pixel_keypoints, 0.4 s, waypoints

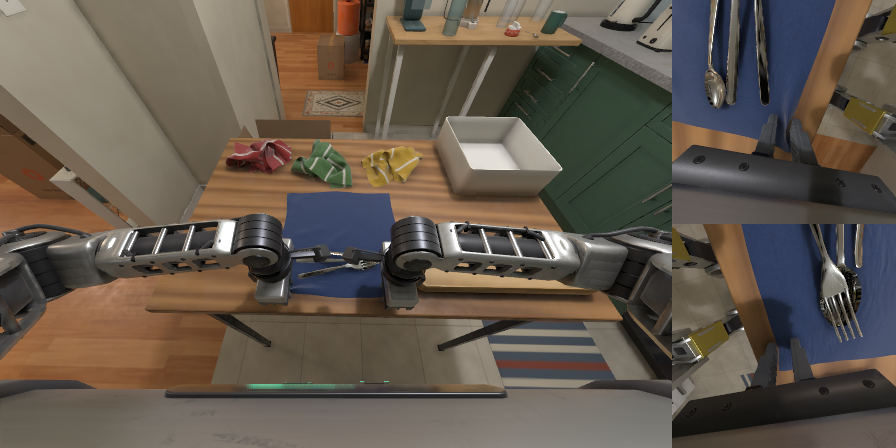R 109 145 481, 0 57 82, 1 -82 57, 19. L -107 139 486, 0 55 83, -1 83 -55, 19. Base. Head 0 54. Camera 1338, 0 -58 -81

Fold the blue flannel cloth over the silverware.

R562566506550610509548588500 L437562506449606508451585500
